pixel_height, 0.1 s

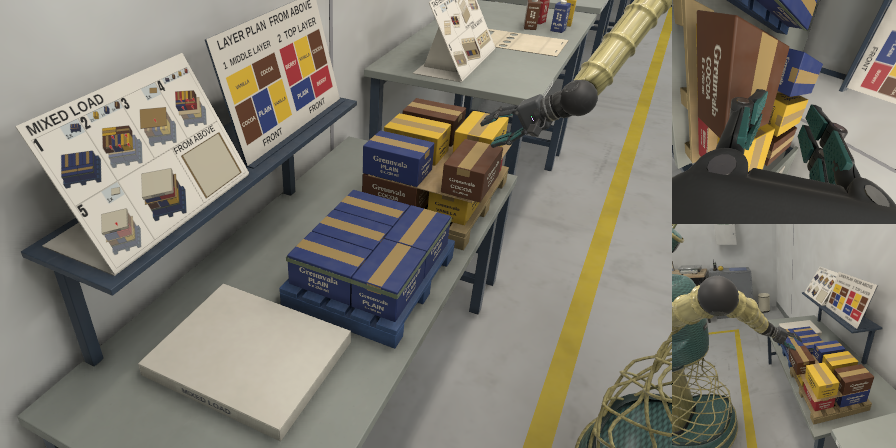R 422 707 1481, -72 56 40, -49 -83 27, 53. Base. Camera 1040, 0 56 83, 100 0 0

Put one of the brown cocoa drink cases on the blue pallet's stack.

R503132329508500513534 B500500500
